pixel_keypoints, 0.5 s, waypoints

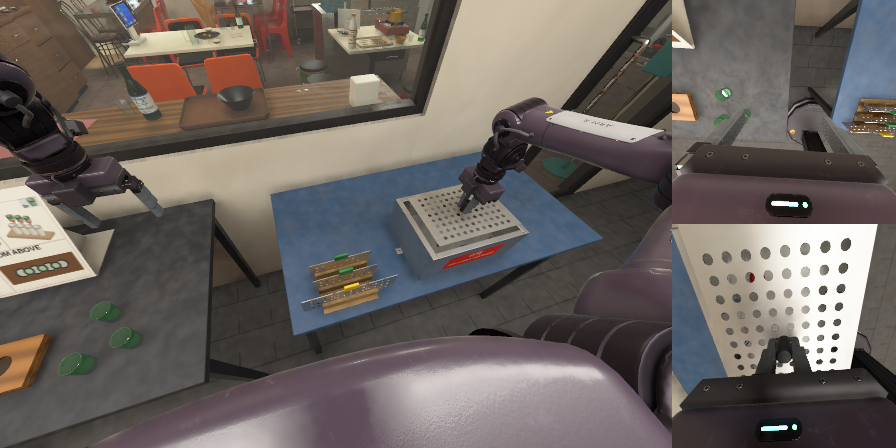R 403 -54 701, 0 60 80, 28 77 -57, 19. L -432 -18 459, 0 60 80, 97 -19 15, 110. Base. Camera 720, 0 -60 -80

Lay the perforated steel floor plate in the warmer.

R644436523623475512627482528 L234416498324477499255495499 B500500500
